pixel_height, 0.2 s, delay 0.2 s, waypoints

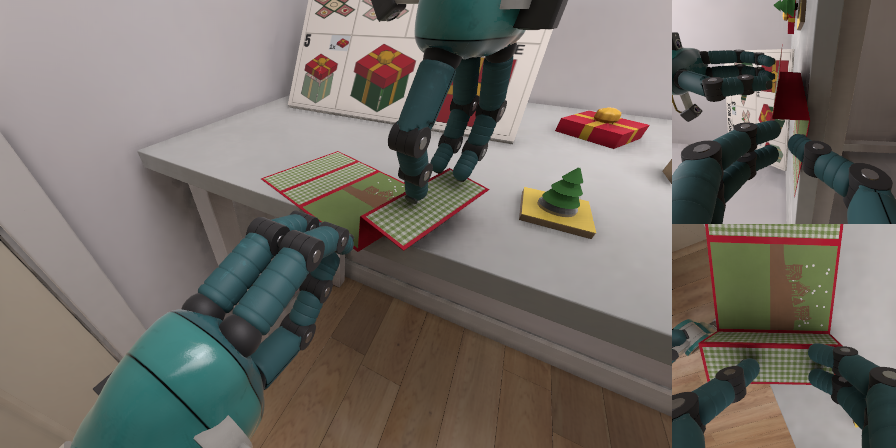R 85 112 218, 0 100 1, 71 -1 71, 40, tips 0 -29 146, 12 28 147, -12 28 146. L -9 145 149, 50 0 87, 0 100 0, 6, tips 0 12 145, 12 -11 146, -12 -12 146. Base. Head 8 38. Camera 172, 0 62 79, 100 0 0

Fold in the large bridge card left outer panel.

R437164064500500500501t500500500i500501500m500500500 L323254027500500500499t500500500i500500500m500500500 B500500500 E499500
